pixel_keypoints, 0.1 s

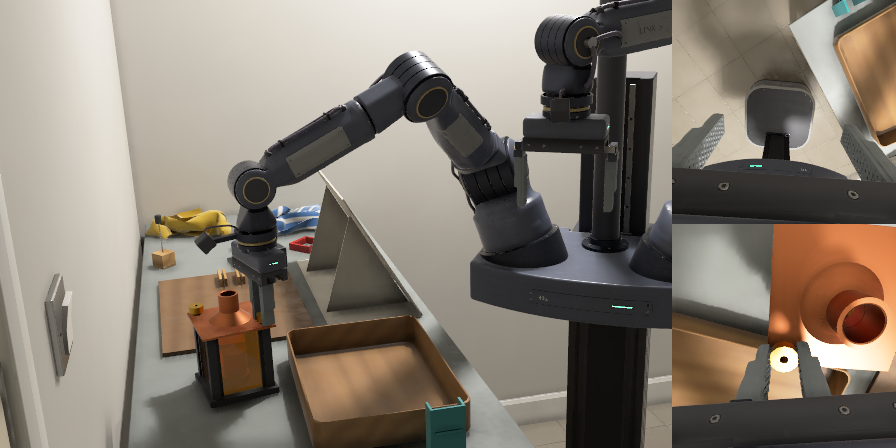R -120 150 1418, 6 95 30, -52 -23 82, 23. L 326 -35 1220, 6 95 30, -91 -7 42, 110. Base. Camera 700, -6 -95 -30

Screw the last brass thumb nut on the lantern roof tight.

R421531499434640497419624502 L727338500681458500773467500 B500500500
